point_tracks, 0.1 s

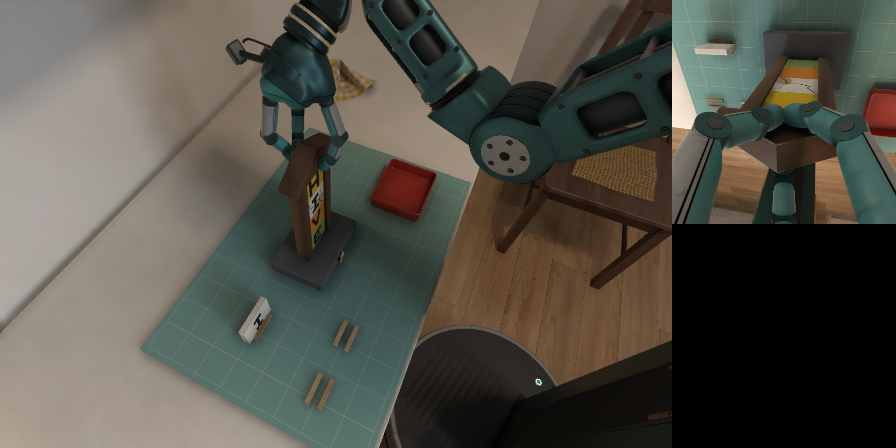R -55 -105 544, -8 68 73, 82 -37 43, 20, tips 0 -8 151, 6 4 152, -34 20 152. Camera 664, 1 -56 -83
0: (297.5, 70.1, 0.456)
1: (284.8, 154.7, 0.535)
2: (308.6, 146.9, 0.553)
3: (0.000, -0.008, 0.151)
4: (0.006, 0.004, 0.152)
5: (-0.034, 0.020, 0.152)

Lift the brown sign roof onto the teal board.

0: (298.0, 67.5, 0.453)
1: (289.7, 151.5, 0.535)
2: (304.6, 146.6, 0.546)
3: (0.000, 0.001, 0.146)
4: (-0.007, -0.002, 0.144)
5: (-0.018, 0.010, 0.147)
